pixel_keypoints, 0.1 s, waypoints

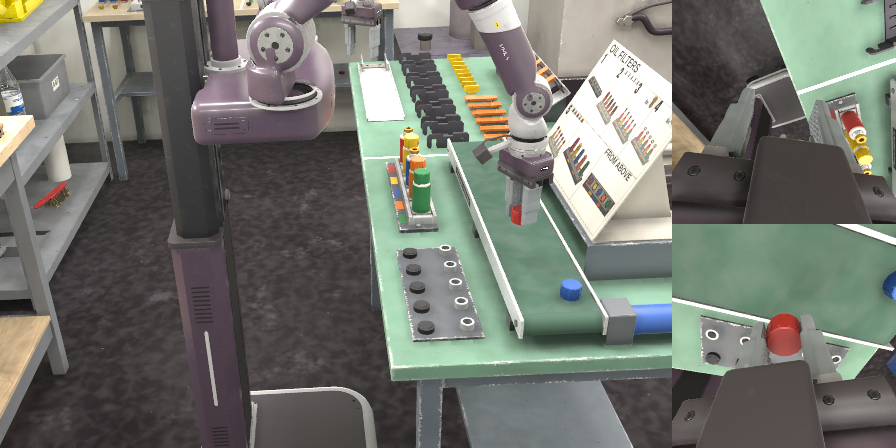R 339 -20 1431, 3 88 47, 46 40 -79, 33. L 69 -449 2029, 4 88 48, 86 22 -46, 57. Base. Camera 1683, -4 -88 -47

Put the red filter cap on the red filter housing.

R677378522668465512676470532 L525172500538244500513239500 B501500500
